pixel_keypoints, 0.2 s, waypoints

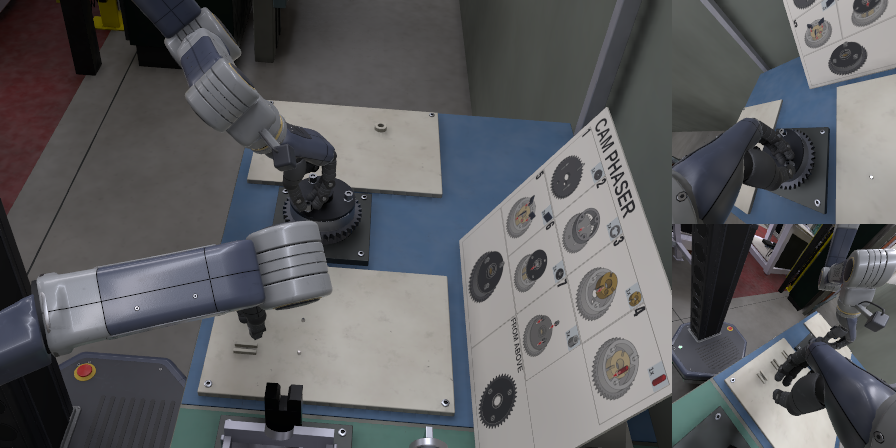R -96 112 877, -4 72 69, -28 -67 69, 10, tips 15 35 125, 23 59 125, 6 60 125, -10 40 66, -21 39 60. L -39 -35 1089, -3 73 68, -84 35 -41, 5, tips 15 -36 125, 24 -55 125, 7 -56 126, -10 -41 66, -21 -39 59. Base. Camera 802, 4 -72 -69

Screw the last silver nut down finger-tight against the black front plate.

R413532501420658499414625502t500501500i500500500m500500500r500500500l500500500 L472365503464468505477461502t500499500i500505500m499499500r500500500l500500500 B500500500
